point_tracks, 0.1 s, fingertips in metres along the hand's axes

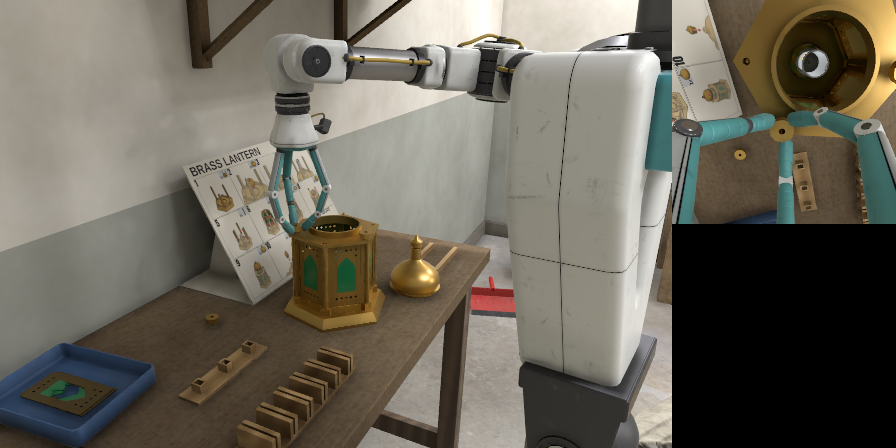R -71 2 992, 1 94 33, 34 31 -89, 19, tips 0 -17 199, 13 3 199, -13 10 199. Base. Camera 511, -1 -94 -33
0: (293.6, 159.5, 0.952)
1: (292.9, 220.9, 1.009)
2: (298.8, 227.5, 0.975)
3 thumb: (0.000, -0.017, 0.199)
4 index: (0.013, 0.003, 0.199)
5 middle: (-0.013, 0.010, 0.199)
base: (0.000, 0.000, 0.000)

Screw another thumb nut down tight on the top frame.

0: (293.0, 159.8, 0.951)
1: (297.5, 222.6, 1.001)
2: (292.7, 226.7, 0.980)
3 thumb: (0.000, -0.006, 0.196)
4 index: (-0.004, 0.001, 0.194)
5 middle: (-0.001, -0.002, 0.194)
